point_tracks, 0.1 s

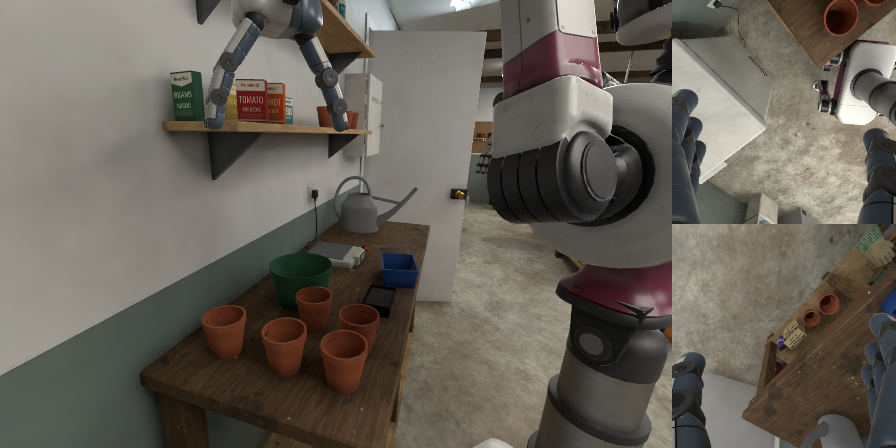R 607 -207 1184, -1 96 27, -90 11 -42, 126, tips 0 -75 145, 23 74 147, 0 74 147, -23 74 147. L -63 -125 364, -1 96 27, 90 -11 42, 126, tips 0 76 145, 23 -74 147, 0 -74 147, -23 -74 147. Camera 1378, 2 -96 -27
0: (501.6, 134.7, 1.151)
1: (509.4, 167.3, 1.215)
2: (482.9, 168.5, 1.153)
3: (0.000, -0.075, 0.145)
4: (0.023, 0.074, 0.147)
5: (0.000, 0.074, 0.147)
6: (-0.023, 0.074, 0.147)
10: (276.5, -5.4, 0.331)
11: (337.0, 117.3, 0.395)
12: (213.0, 112.4, 0.333)
13: (0.000, 0.076, 0.145)
14: (0.023, -0.074, 0.147)
15: (0.000, -0.074, 0.147)
16: (-0.023, -0.074, 0.147)

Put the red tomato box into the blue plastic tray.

0: (501.7, 134.5, 1.151)
1: (509.5, 167.1, 1.214)
2: (483.0, 168.3, 1.152)
10: (276.8, -6.3, 0.334)
11: (336.5, 115.7, 0.399)
12: (213.8, 110.9, 0.338)
13: (0.000, 0.073, 0.145)
14: (0.023, -0.071, 0.147)
15: (0.000, -0.071, 0.147)
16: (-0.023, -0.071, 0.147)
